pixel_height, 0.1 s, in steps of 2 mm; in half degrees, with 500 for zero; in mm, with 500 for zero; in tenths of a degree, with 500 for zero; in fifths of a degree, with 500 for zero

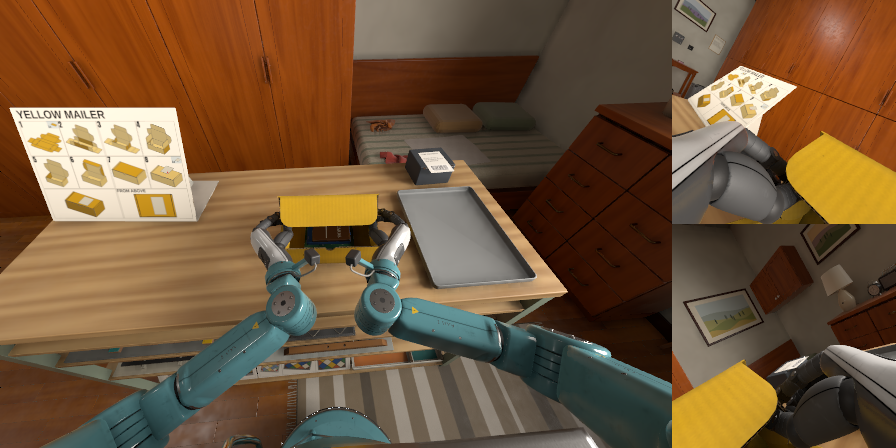R 91 399 377, -35 23 91, 90 -19 39, 0, tips 17 43 123, 23 58 125, 5 55 122. L -119 402 372, 25 23 94, 94 20 -29, 0, tips 24 -45 122, 24 -59 128, 4 -54 123. Base. Head -4 48. Camera 1332, 0 74 67, 100 0 0

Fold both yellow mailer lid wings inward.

R372218465498497499500t500499500i499500500m500501500 L286220464498502500500t499475486i495529487m500504498 B500500500
